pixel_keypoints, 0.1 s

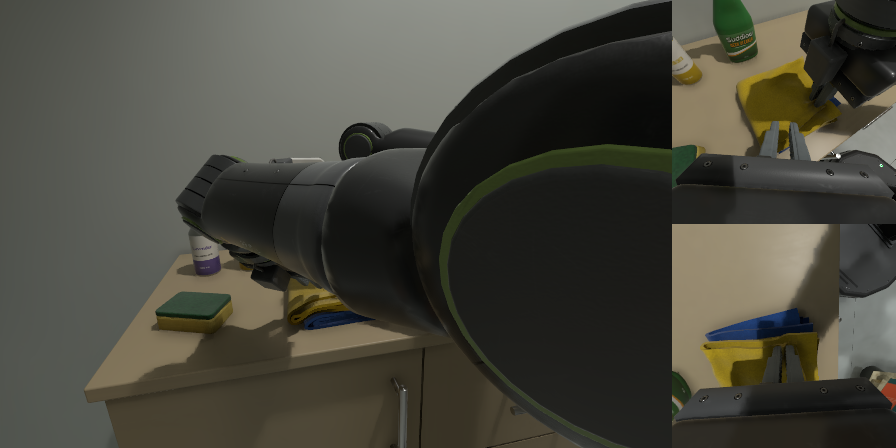R 55 90 529, 4 96 29, 12 28 -95, 6. L -36 78 478, 33 48 81, 90 9 -42, 14. Camera 286, -4 -96 -29

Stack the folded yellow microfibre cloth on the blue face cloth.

R532474500531578496535587505 L435525500
